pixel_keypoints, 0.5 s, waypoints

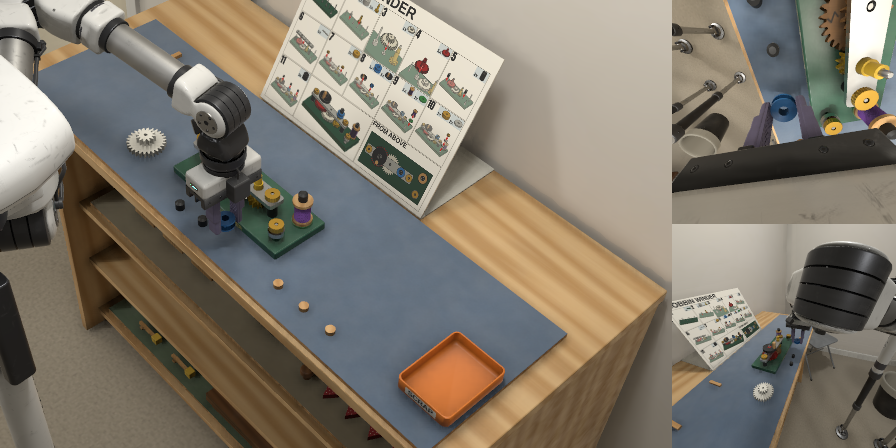R -174 -7 1613, -5 69 72, 73 -46 50, 31. Base. Camera 1235, 5 -69 -72

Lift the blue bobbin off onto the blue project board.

R388437519379527519401507517
